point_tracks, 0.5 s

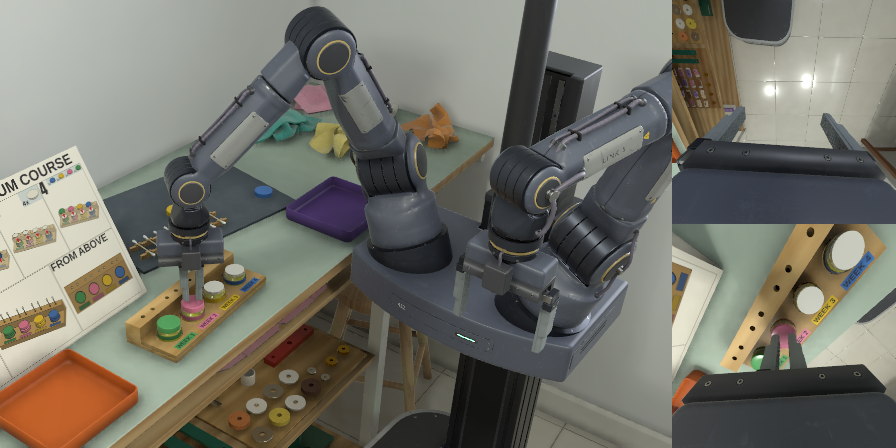R -255 121 1528, -5 85 52, 98 -5 18, 12. L 222 136 1174, -5 85 52, 79 35 -50, 110. Base. Camera 977, 5 -85 -52
0: (188.8, 234.2, 1.465)
1: (182.3, 292.0, 1.525)
2: (200.4, 290.8, 1.531)
10: (511.8, 248.9, 1.111)
11: (541.3, 342.8, 1.141)
12: (456.8, 303.5, 1.206)
base: (0.000, 0.000, 0.000)

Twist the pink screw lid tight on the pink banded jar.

0: (188.9, 239.3, 1.470)
1: (182.7, 297.5, 1.528)
2: (200.3, 294.5, 1.538)
10: (512.0, 248.8, 1.111)
11: (541.5, 342.8, 1.141)
12: (456.9, 303.5, 1.206)
